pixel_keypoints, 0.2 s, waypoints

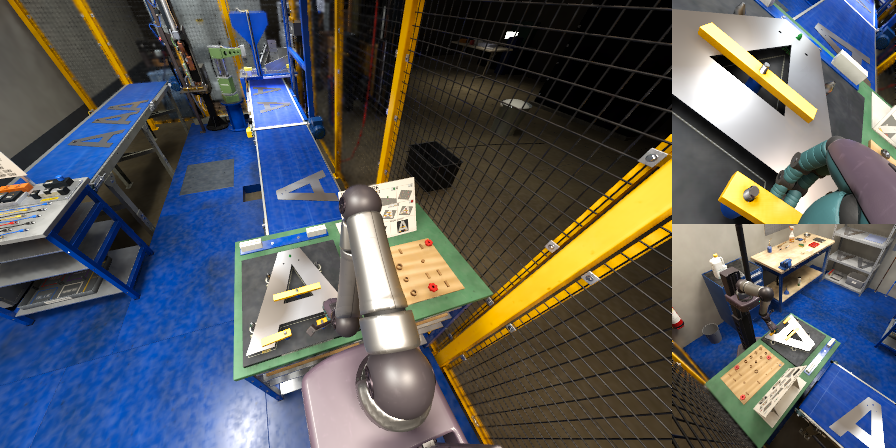R -21 366 866, 0 72 69, -33 -65 68, 20, tips 14 29 124, 23 64 125, 6 64 125, -10 43 56, -22 42 51. Base. Camera 946, 0 -69 -72

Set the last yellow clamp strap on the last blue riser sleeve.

R493617501495645506493635496t500499500i500501501m500500500r500499501l500500500
